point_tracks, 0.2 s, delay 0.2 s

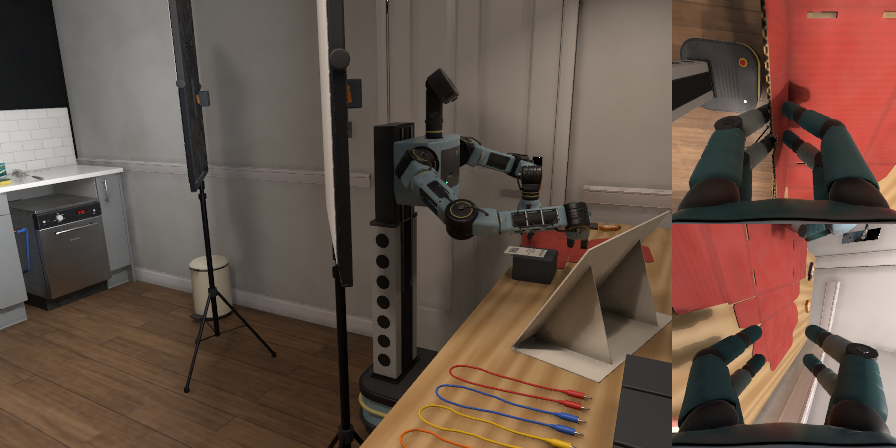R 762 25 1596, 46 21 86, 18 -97 14, 44, tips 19 -30 131, 19 30 131, -19 30 131, -19 -30 131. L 706 39 1874, 4 97 24, 90 7 -44, 0, tips 19 4 130, 19 -9 131, -19 -8 131, -19 4 130. Base. Camera 1392, -4 -97 -25
0: (576.6, 223.0, 1.493)
1: (577.6, 241.2, 1.592)
2: (580.0, 221.2, 1.601)
3: (0.019, -0.030, 0.131)
4: (0.019, 0.030, 0.131)
5: (-0.019, 0.030, 0.131)
6: (-0.019, -0.030, 0.131)
10: (529.0, 201.6, 1.845)
11: (530.3, 233.9, 1.870)
12: (524.5, 233.4, 1.879)
13: (0.019, 0.004, 0.130)
14: (0.019, -0.009, 0.131)
15: (-0.019, -0.008, 0.131)
16: (-0.019, 0.004, 0.130)
base: (0.000, 0.000, 0.000)

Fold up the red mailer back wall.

0: (576.6, 223.0, 1.493)
1: (577.6, 241.2, 1.592)
2: (580.0, 221.1, 1.601)
3: (0.019, -0.031, 0.131)
10: (521.7, 200.8, 1.865)
11: (522.9, 232.8, 1.890)
12: (517.3, 232.2, 1.900)
13: (0.019, -0.019, 0.115)
14: (0.019, 0.028, 0.102)
15: (-0.019, 0.028, 0.103)
16: (-0.019, -0.030, 0.103)
